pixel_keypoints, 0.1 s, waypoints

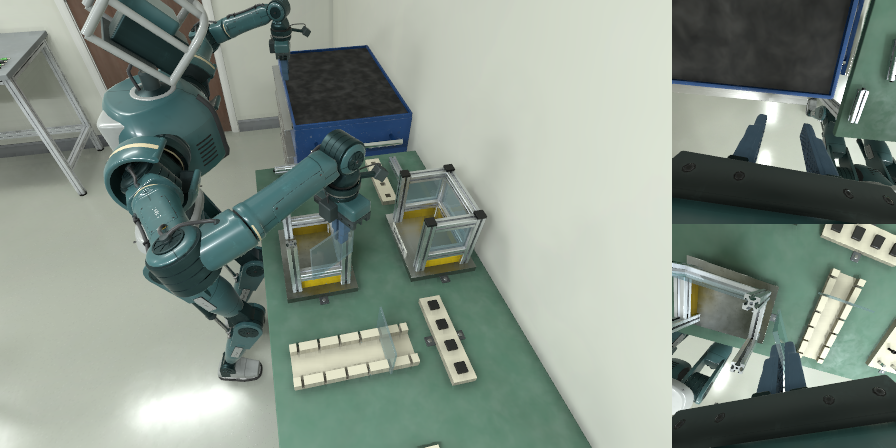R 10 23 777, 0 69 72, 68 53 -51, 5. L -180 -539 1334, 0 68 74, 7 73 -67, 43. Base. Camera 857, 0 -69 -73

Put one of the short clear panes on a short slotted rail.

R501435504498496502503504505 L445222500449280500449268500 B500500500
